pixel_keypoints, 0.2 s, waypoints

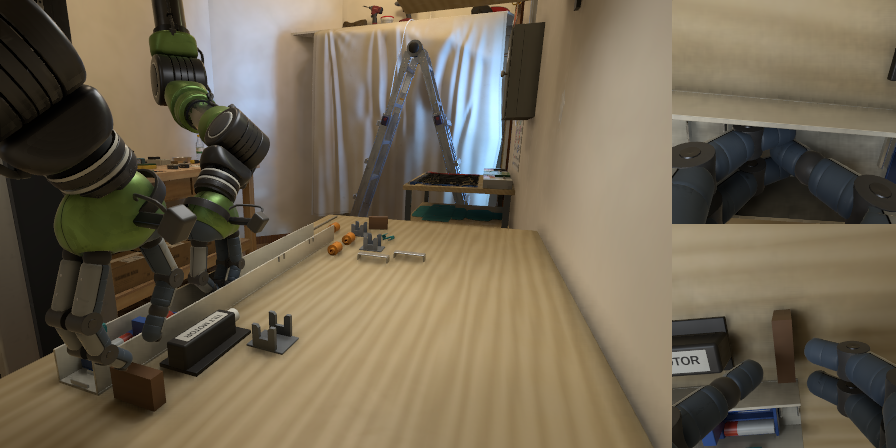R -186 103 349, 0 98 22, -36 21 -91, 26, tips 0 -22 145, 12 21 146, -12 22 147. L -177 104 573, 0 98 21, -36 20 -91, 0, tips 0 0 142, 12 -2 144, -12 1 144. Base. Camera 246, 0 -97 -22

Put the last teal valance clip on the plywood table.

R281473497319648504272687491t500500500i500500500m500500500 L376492506376612502387603509t500482488i500513493m500515492 B500500500
